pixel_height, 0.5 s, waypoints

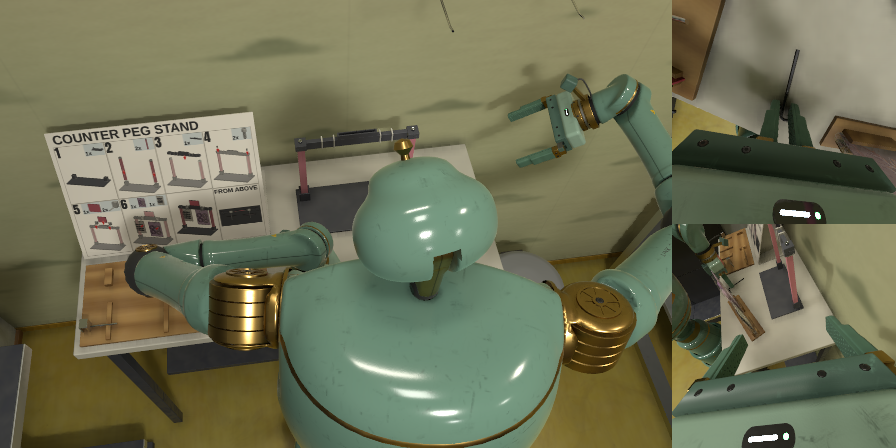R 375 1002 799, -82 57 0, 1 0 100, 110. L -47 1214 552, 3 100 2, 88 -4 48, 14. Base. Camera 1232, 0 86 51, 100 0 0

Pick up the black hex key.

R518137230 L315291014500500500500 B500500500
